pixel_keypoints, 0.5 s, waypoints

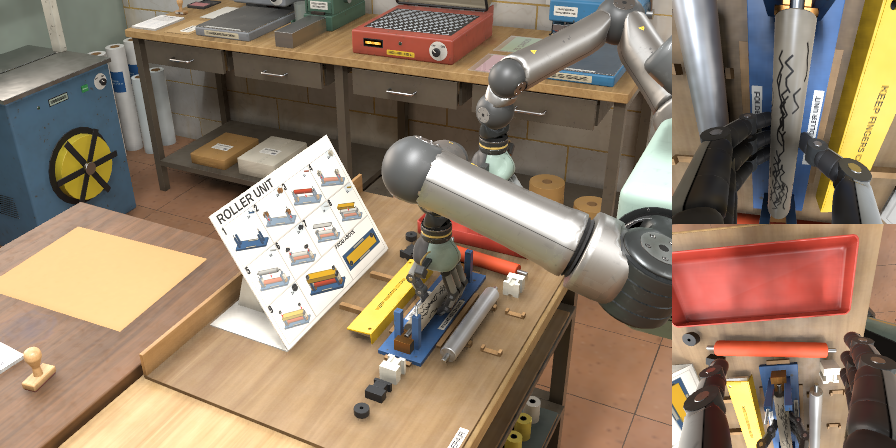R 336 -28 1713, 5 87 49, 86 21 -47, 126, tips 0 -75 145, 23 75 146, 0 73 147, -23 74 146. L 201 151 1585, 6 87 49, -86 -21 47, 25, tips 0 23 144, 23 -20 146, 0 -20 147, -23 -20 146. Base. Camera 1825, -5 -87 -49

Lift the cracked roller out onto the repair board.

R654405500621470500684490500t500500500i500500500m500500500r500500500 L599529497591602495604608499t500466483i500520493m500520492r500519493 B500500500
